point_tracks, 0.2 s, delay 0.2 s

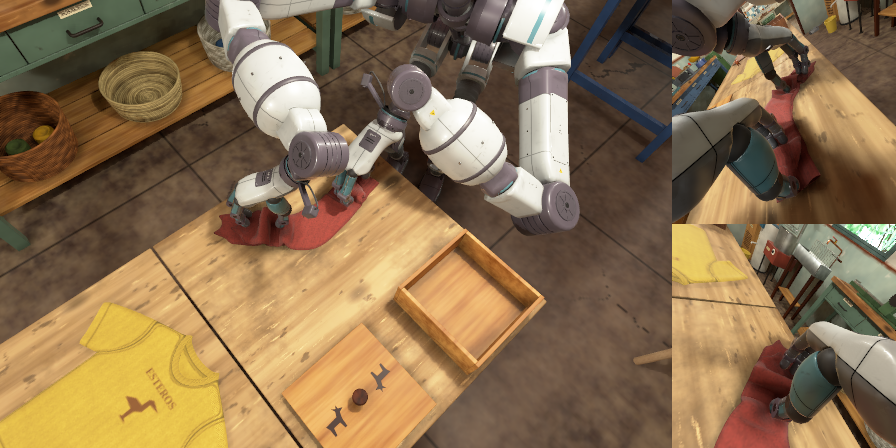R -161 -10 958, -6 50 87, -99 -12 0, 54, tips 21 20 153, 30 95 155, 6 95 155. L 45 -94 1016, -5 51 86, 62 -66 43, 60, tips 21 -18 153, 30 -98 155, 6 -98 155. Camera 855, 4 -50 -87
0: (256.4, 187.6, 0.854)
1: (278.4, 220.7, 0.958)
2: (244.9, 216.5, 0.958)
3: (0.021, 0.020, 0.153)
4: (0.030, 0.095, 0.155)
5: (0.006, 0.095, 0.155)
10: (359.4, 148.5, 0.914)
11: (364.3, 172.2, 1.033)
12: (343.8, 193.3, 0.999)
13: (0.021, -0.018, 0.153)
14: (0.030, -0.098, 0.155)
15: (0.006, -0.098, 0.155)

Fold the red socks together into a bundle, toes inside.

0: (253.1, 188.8, 0.854)
1: (280.9, 222.0, 0.959)
2: (236.5, 217.2, 0.958)
3: (0.021, 0.006, 0.153)
4: (0.030, 0.106, 0.155)
5: (0.006, 0.106, 0.155)
10: (359.1, 149.2, 0.915)
11: (364.2, 172.7, 1.035)
12: (343.6, 193.9, 1.000)
13: (0.021, -0.017, 0.153)
15: (0.005, -0.098, 0.155)
